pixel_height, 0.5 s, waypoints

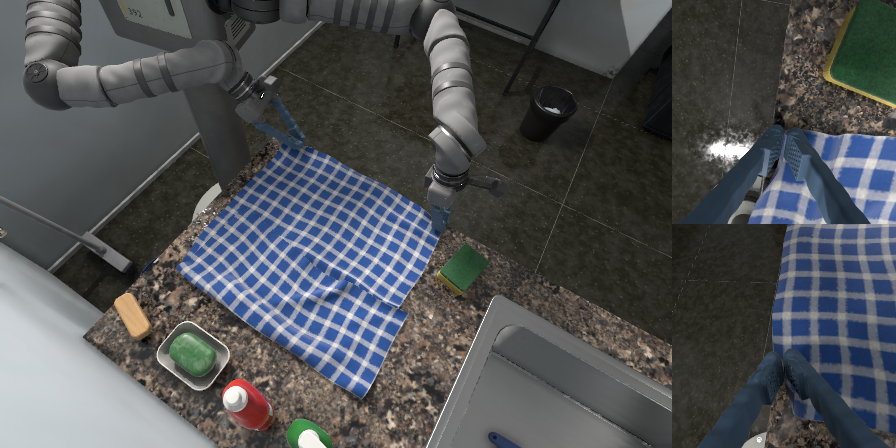R -64 737 638, 65 73 -21, -31 0 -95, 2. L 269 757 428, 15 98 -10, -54 0 -84, 2. Camera 774, 4 87 48, 100 -4 0

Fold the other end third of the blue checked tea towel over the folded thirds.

R297140037500500500498 L439222017500500500498
